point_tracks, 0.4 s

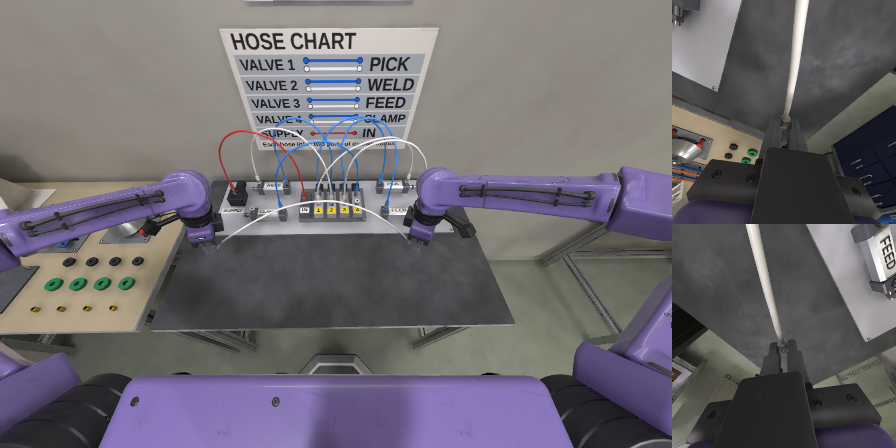R 218 55 614, 7 61 79, 46 -72 52, 13. L -340 64 610, -18 64 75, 37 75 -55, 13. Base. Head 0 54. Camera 685, 0 -58 -81
0: (425.9, 215.3, 0.519)
1: (413.0, 247.8, 0.605)
2: (416.3, 238.5, 0.622)
10: (197.9, 217.7, 0.520)
11: (210.4, 251.6, 0.601)
12: (209.5, 241.8, 0.619)
base: (0.000, 0.000, 0.000)
head: (0.001, 0.949)

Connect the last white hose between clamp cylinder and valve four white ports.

0: (407.4, 190.8, 0.559)
1: (387.4, 216.3, 0.660)
2: (391.0, 212.1, 0.669)
10: (194.8, 191.8, 0.559)
11: (219.7, 221.2, 0.654)
12: (218.0, 216.5, 0.664)
head: (-0.001, 0.948)
